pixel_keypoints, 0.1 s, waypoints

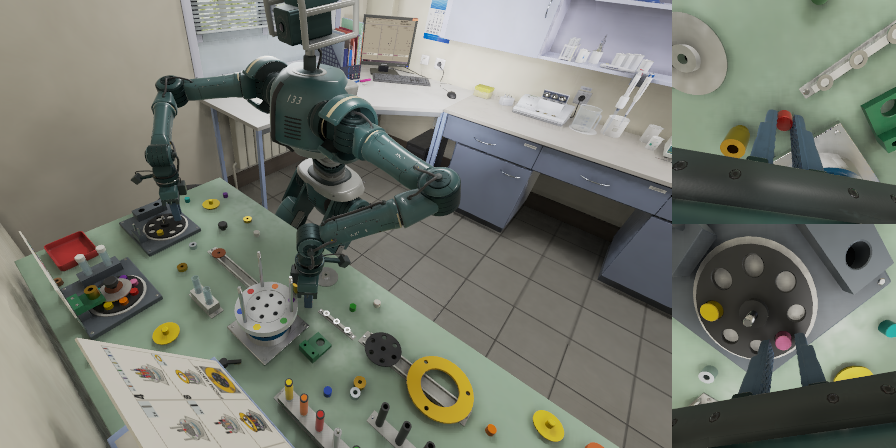R -512 -33 1077, -6 77 63, -32 -62 72, 25. L -71 198 876, -7 78 63, -3 63 -78, 17. Base. Camera 739, 7 -77 -63

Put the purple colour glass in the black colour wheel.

R336424499345480496345465502 L473552479471607484473595477 B500500500
